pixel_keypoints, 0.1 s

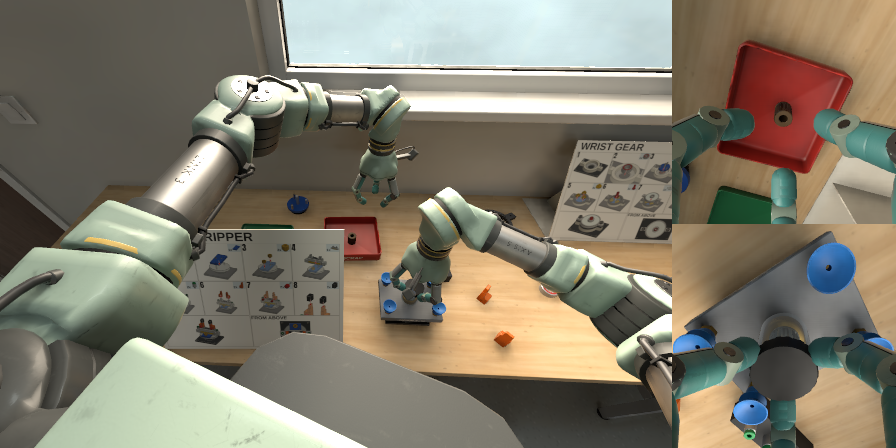R 180 144 610, 0 66 75, -44 -68 59, 37, tips 0 -26 145, 22 13 146, -24 13 146. L 103 -72 716, 0 66 76, 75 50 -44, 44, tips 0 30 147, 26 -15 147, -26 -15 147. Base. Head 21 49. Camera 1523, 0 -66 -75

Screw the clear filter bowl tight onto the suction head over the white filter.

R590548500584606503571580496t500499500i501501500m499500500 L542403500548468498527450502t500500500i500500500m500500500 B500500500
